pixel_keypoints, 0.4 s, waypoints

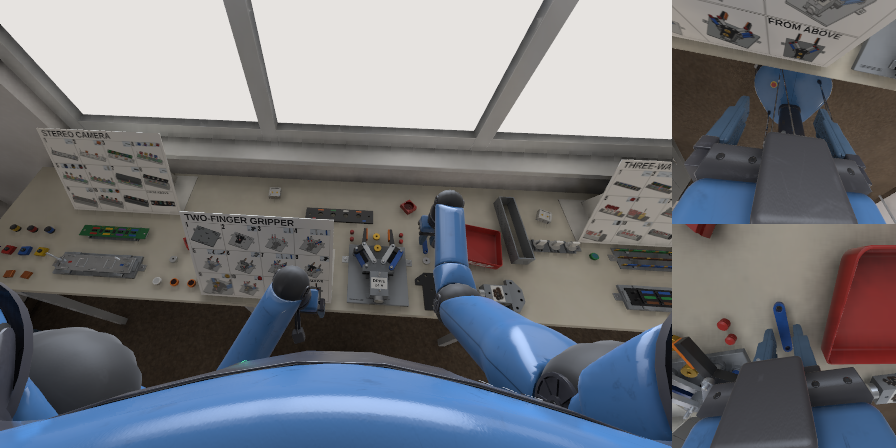R 318 57 966, 0 52 86, 100 6 -3, 26. L -92 239 760, 0 52 86, 100 6 -4, 94. Base. Camera 886, 0 -51 -86

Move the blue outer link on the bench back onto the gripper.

R599500515581525513594526513 L461609500486629499446625500 B500500500
